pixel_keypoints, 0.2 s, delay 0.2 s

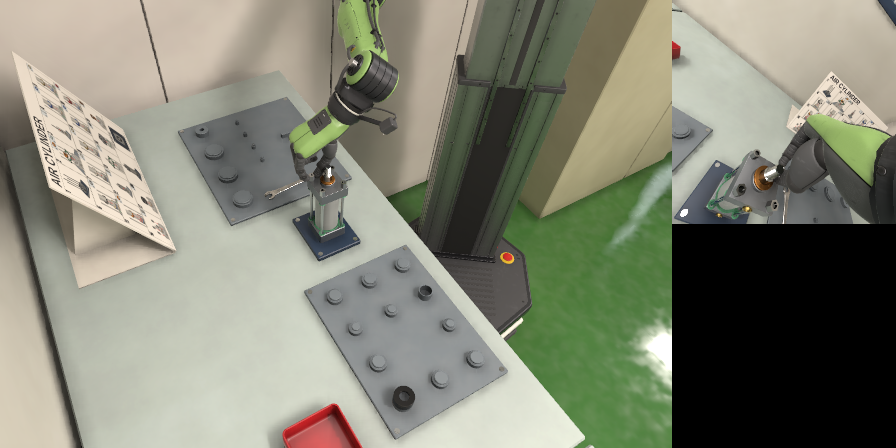R -45 -95 1015, -8 56 82, -92 28 -28, 0, tips 15 37 124, 16 59 125, 6 45 63, -10 43 55. Base. Camera 881, 3 -64 -77

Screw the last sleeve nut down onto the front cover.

R478357500481421501468427499t500495500i500502500m500500501r500500501 B500500500
